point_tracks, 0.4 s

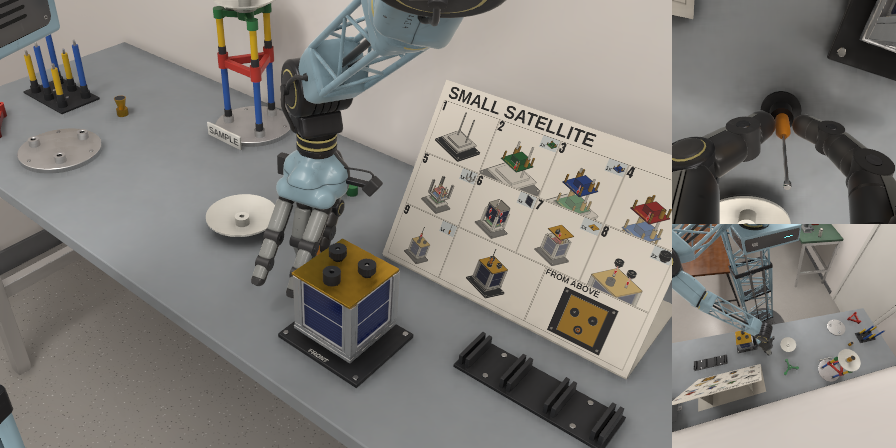R -31 37 1191, -2 83 56, -46 49 -74, 15, tips 0 -20 176, 30 125 156, 0 18 178, -30 123 158. Base. Camera 774, 0 -81 -59
0: (315.7, 181.2, 1.124)
1: (320.5, 240.5, 1.204)
2: (310.1, 251.7, 1.178)
3: (0.000, -0.020, 0.176)
4: (0.030, 0.125, 0.156)
5: (0.000, 0.018, 0.178)
6: (-0.030, 0.123, 0.158)
base: (0.000, 0.000, 0.000)

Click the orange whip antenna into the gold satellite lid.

0: (315.5, 181.0, 1.124)
1: (318.2, 242.7, 1.198)
2: (312.2, 249.1, 1.183)
3: (0.000, -0.015, 0.174)
4: (0.030, 0.124, 0.157)
5: (0.000, 0.011, 0.176)
6: (-0.030, 0.125, 0.157)
